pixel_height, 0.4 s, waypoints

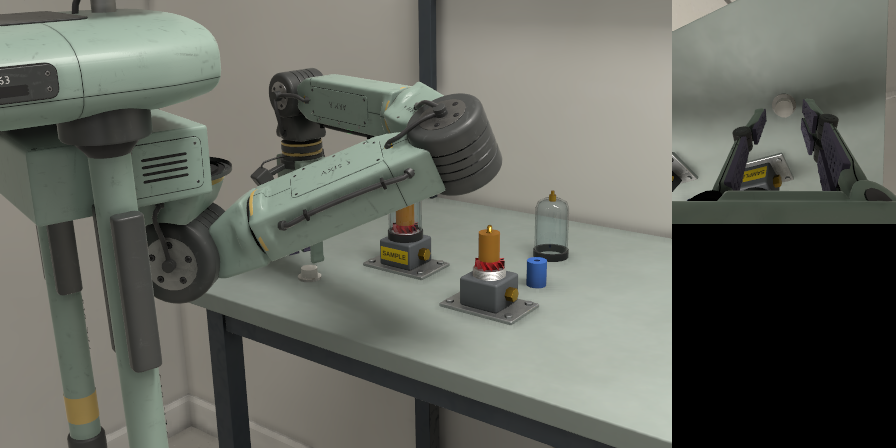R -64 457 1338, 1 100 0, -50 0 87, 46. Base. Camera 511, -1 30 95, 100 4 0

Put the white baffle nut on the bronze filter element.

R308262026500500500500 B500500500
